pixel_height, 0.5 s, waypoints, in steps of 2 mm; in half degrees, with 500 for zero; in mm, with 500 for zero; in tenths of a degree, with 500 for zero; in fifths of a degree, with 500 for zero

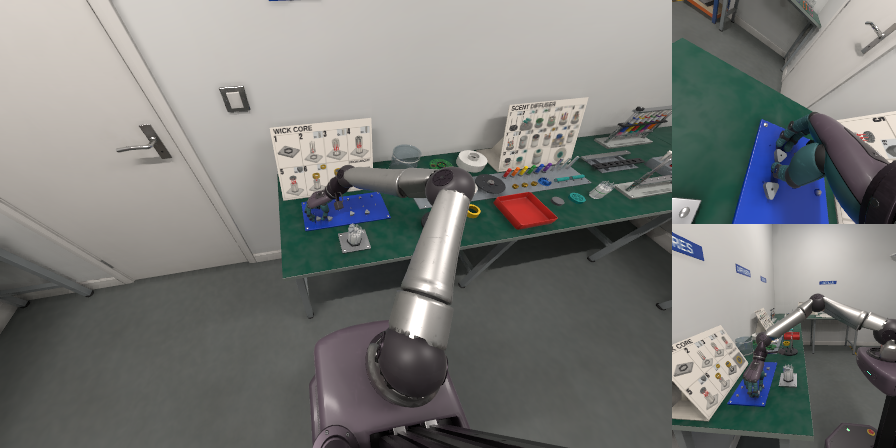R -72 713 595, 0 100 0, -100 0 5, 25, tips 15 27 125, 24 67 126, 6 67 126, -10 40 66, -21 39 59. Base. Head -9 52. Camera 1518, 0 79 62, 100 0 0

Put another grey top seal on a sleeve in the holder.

R317217402500500500492t500505499i500497499m500498499r500500499l500500500 B500499501 E503499
